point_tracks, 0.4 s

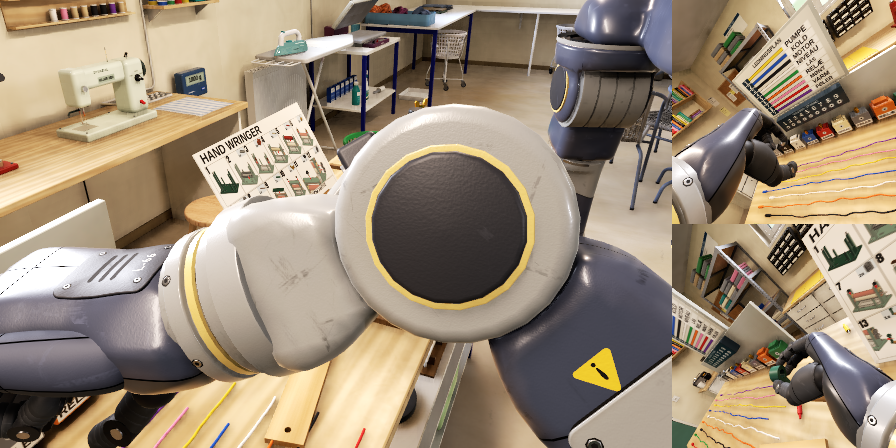R -97 53 855, -43 53 -73, -90 -16 41, 15, tips 14 31 124, 24 64 125, 5 60 126, -10 43 56, -22 41 51. L -145 99 273, -42 77 48, 89 45 6, 21, tips 15 -22 124, 15 -72 125, 7 -44 74, -10 -41 65, -22 -39 59. Base. Camera 600, 0 -88 -47
0: (310.5, 217.2, 0.943)
1: (285.9, 256.7, 0.848)
2: (267.7, 252.7, 0.863)
3: (0.014, 0.031, 0.124)
4: (0.024, 0.064, 0.125)
5: (0.005, 0.060, 0.126)
6: (-0.010, 0.043, 0.056)
7: (-0.022, 0.041, 0.051)
10: (106.8, 239.0, 0.214)
11: (96.8, 426.3, 0.274)
12: (24.7, 393.4, 0.271)
13: (0.015, -0.022, 0.124)
14: (0.015, -0.072, 0.125)
15: (0.007, -0.044, 0.074)
16: (-0.010, -0.041, 0.065)
17: (-0.022, -0.039, 0.059)
base: (0.000, 0.000, 0.000)

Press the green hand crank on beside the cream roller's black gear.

0: (315.9, 219.7, 0.948)
1: (290.1, 251.9, 0.847)
2: (279.2, 249.4, 0.854)
3: (0.019, 0.058, 0.113)
4: (0.021, 0.046, 0.119)
5: (0.005, 0.046, 0.119)
7: (-0.021, 0.041, 0.051)
10: (107.0, 239.2, 0.214)
11: (96.7, 426.5, 0.274)
12: (24.9, 393.6, 0.271)
13: (0.015, -0.021, 0.124)
15: (0.007, -0.044, 0.075)
17: (-0.021, -0.039, 0.059)
